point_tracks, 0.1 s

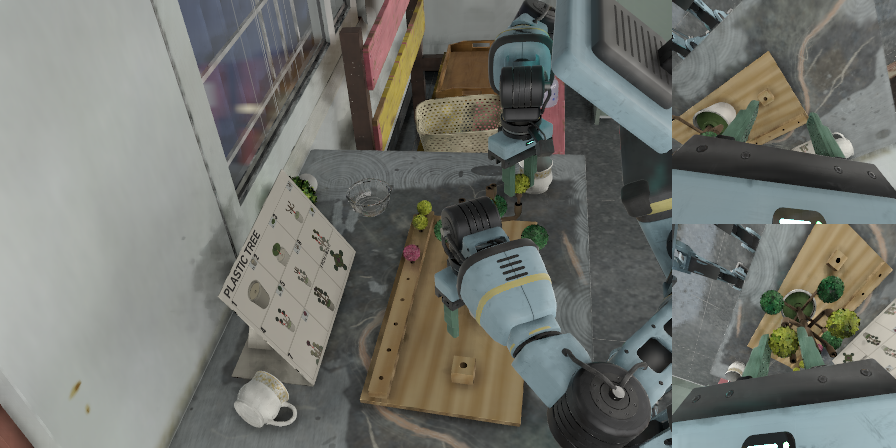R 347 -76 1265, 15 76 64, -86 42 -29, 36. L 228 158 1119, 14 76 64, -86 40 -30, 68. Base. Camera 1164, -14 -76 -63
0: (519.7, 129.6, 1.189)
1: (529.8, 177.2, 1.274)
2: (506.6, 189.1, 1.257)
10: (470.6, 266.0, 1.043)
11: (449.7, 329.4, 1.105)
12: (491.9, 305.9, 1.132)
base: (0.000, 0.000, 0.000)

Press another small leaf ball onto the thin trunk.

0: (519.6, 132.6, 1.193)
1: (527.4, 181.0, 1.276)
2: (508.8, 190.6, 1.263)
